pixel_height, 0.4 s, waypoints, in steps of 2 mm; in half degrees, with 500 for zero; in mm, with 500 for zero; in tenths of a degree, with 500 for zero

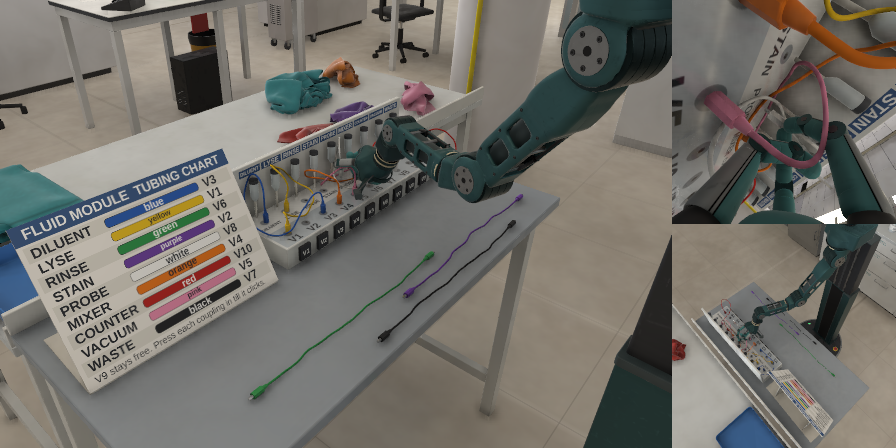R 19 644 1276, -62 40 68, -30 -92 27, 14, tips 0 30 107, 7 4 148, -7 4 148. Base. Camera 1625, 0 54 84, 100 0 0

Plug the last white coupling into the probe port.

R344169487500500500499i486493490m514492490 B500500500
